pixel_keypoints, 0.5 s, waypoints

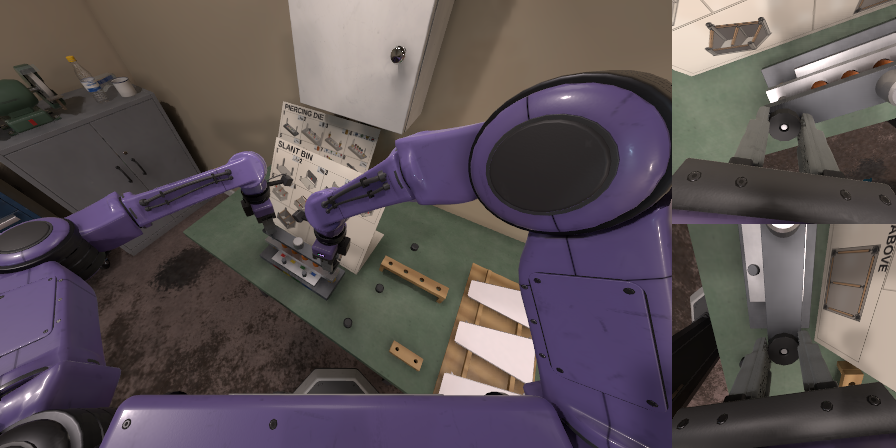R -14 98 608, 0 61 79, 38 -73 57, 32. L -203 4 684, 0 62 78, 45 70 -55, 33. Base. Head 0 52. Camera 672, 0 -62 -79

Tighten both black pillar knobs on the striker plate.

R493514499491569491496538506 L422457500438510498427489503 B500500500
